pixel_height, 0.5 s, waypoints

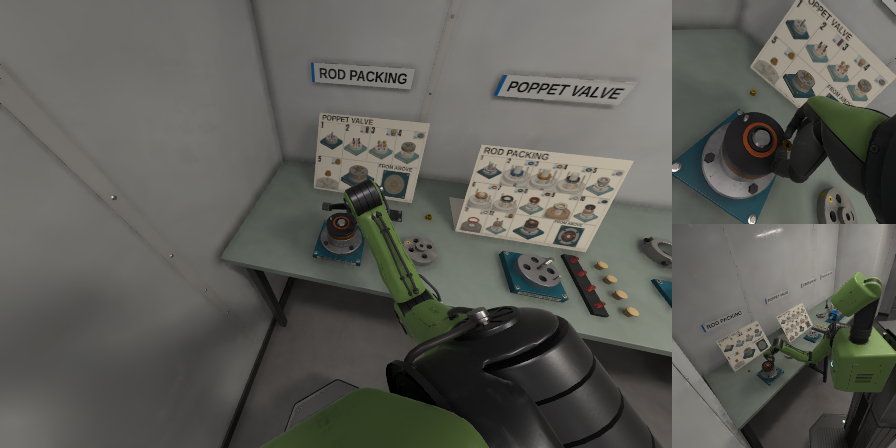R 54 528 475, 0 100 0, 10 0 100, 8, tips 20 30 106, 18 63 108, 7 44 72, -10 41 64. Base. Head -26 49. Camera 638, 0 75 66, 100 0 0

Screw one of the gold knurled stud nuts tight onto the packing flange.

R352221110500500500497t486502500i511497500m500500499r500500500 B500500500
